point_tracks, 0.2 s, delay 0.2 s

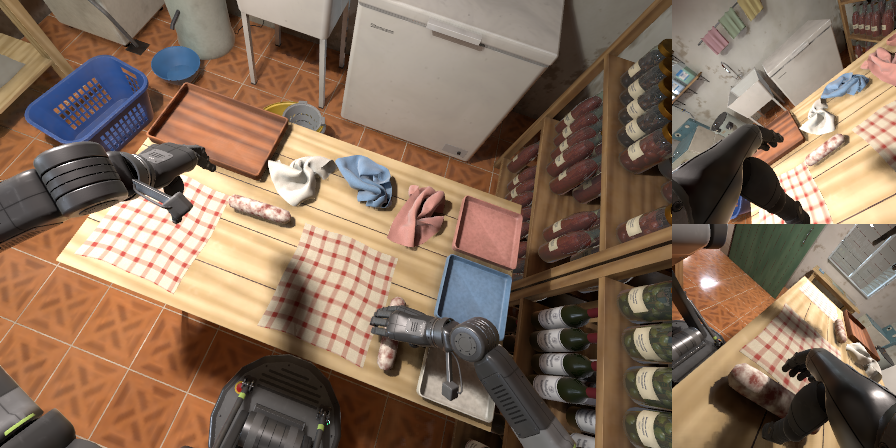R 140 271 787, -10 38 92, -95 -32 3, 78, tips 15 0 125, 21 93 126, 4 93 125, -12 94 122, -27 95 107. L -264 -61 595, -9 38 92, -34 86 -39, 96, tips 15 12 123, 21 -106 124, 4 -106 125, -13 -107 122, -28 -104 102. Base. Camera 858, 9 -38 -92
0: (407.2, 330.2, 0.677)
1: (411.3, 340.4, 0.786)
2: (373.3, 327.2, 0.789)
3: (0.015, 0.000, 0.125)
4: (0.021, 0.093, 0.126)
5: (0.004, 0.093, 0.125)
6: (-0.012, 0.094, 0.122)
7: (-0.027, 0.095, 0.107)
10: (167.4, 151.8, 0.484)
11: (175.8, 216.4, 0.572)
12: (207.7, 165.1, 0.617)
13: (0.015, 0.012, 0.123)
14: (0.021, -0.106, 0.124)
15: (0.004, -0.106, 0.125)
16: (-0.013, -0.107, 0.122)
17: (-0.028, -0.104, 0.102)
base: (0.000, 0.000, 0.000)

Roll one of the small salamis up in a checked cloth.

0: (404.5, 330.4, 0.696)
1: (408.9, 340.1, 0.805)
2: (371.7, 327.2, 0.808)
4: (0.021, 0.093, 0.125)
10: (167.4, 151.9, 0.485)
11: (175.8, 216.4, 0.572)
12: (207.7, 165.1, 0.618)
